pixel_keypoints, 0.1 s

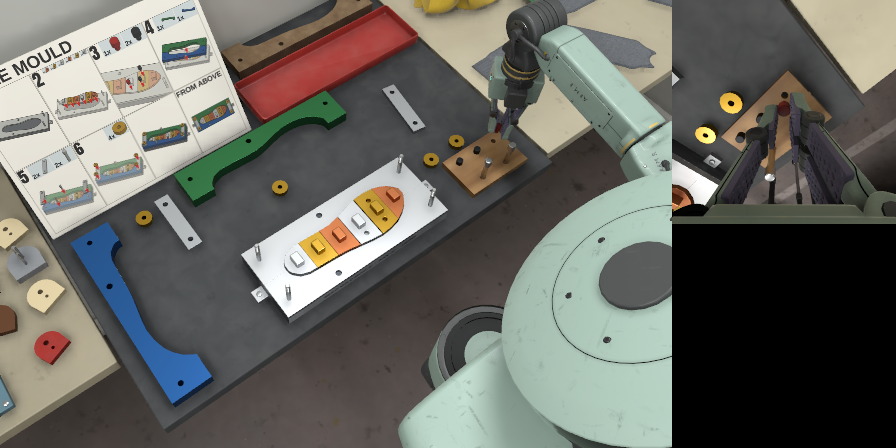R 307 -187 1228, -2 50 87, 99 13 -6, 12. Base. Camera 1038, 2 -50 -87

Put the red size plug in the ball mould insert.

R676284497655349497666351497 B500500500
